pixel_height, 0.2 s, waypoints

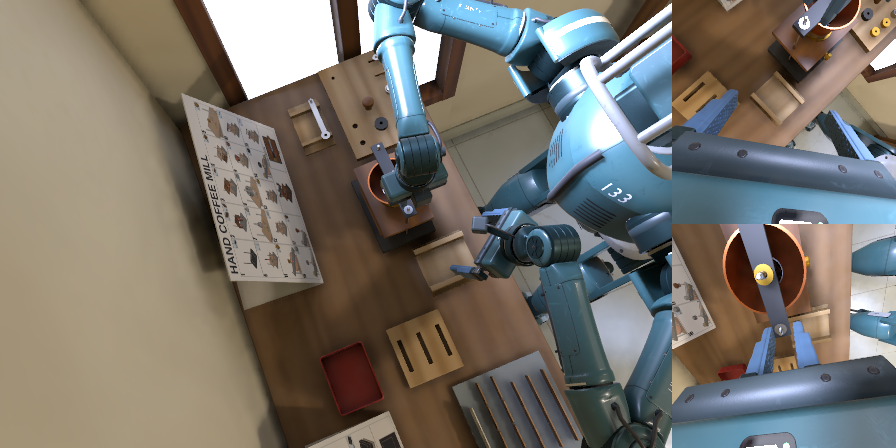R 57 1020 378, -1 100 3, 93 0 36, 24. L 168 1003 279, -41 87 27, 55 0 84, 110. Base. Camera 1241, -8 95 31, 100 9 0

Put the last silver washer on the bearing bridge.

R413182236500500500500 L473242238 B500500500
